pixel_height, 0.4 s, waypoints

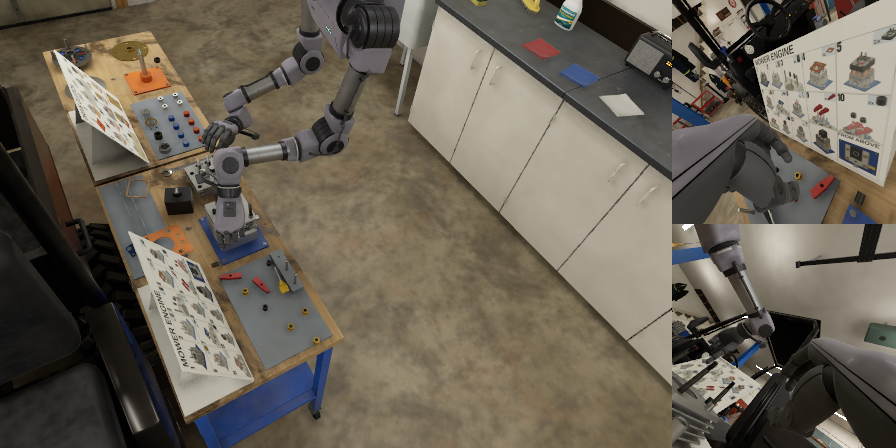R -293 1069 1106, -34 34 -88, 2 -93 -37, 30, tips 15 24 125, 22 69 125, 5 70 125, -13 69 122, -33 70 109. L -214 1078 774, 0 100 0, -7 0 100, 14, tips 15 -26 124, 22 -66 126, 5 -44 74, -11 -40 66, -27 -38 60. Base. Camera 1256, 7 78 62, 100 -9 0

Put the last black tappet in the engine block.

R218151187498499500501t500500500i500500500m500499500r500501500l500500500 L226241175500489500501t500500500i500500500m500500500r500501500l500500500 B500500500
